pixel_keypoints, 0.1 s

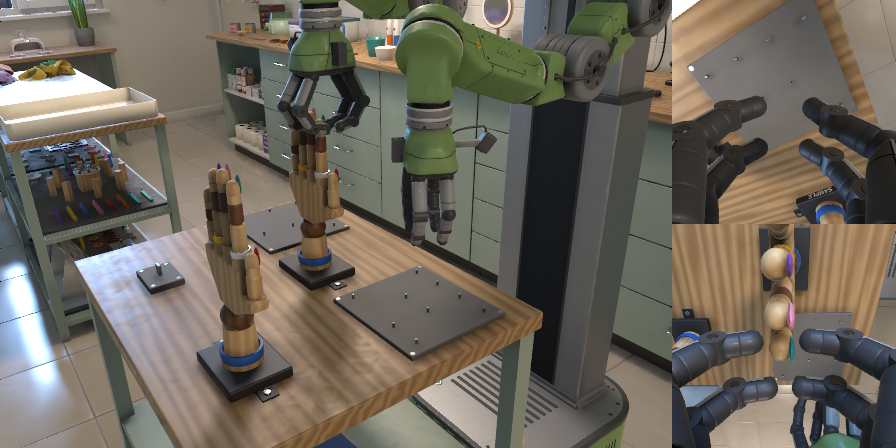R -14 -135 886, 4 93 37, 83 -24 51, 23, tips 19 -21 129, 18 18 130, -18 13 128, -18 -13 128. L 127 7 834, 4 91 41, 7 41 -91, 26, tips 18 21 147, 18 -21 147, -18 -20 146, -18 20 147. Base. Camera 1269, -5 -91 -40

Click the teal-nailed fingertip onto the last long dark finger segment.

R485241500476368499502361501t500500501i500503500m500507502r500493502 L590384500593518498585496503t500501500i500500500m500500500r500500500 B500500500
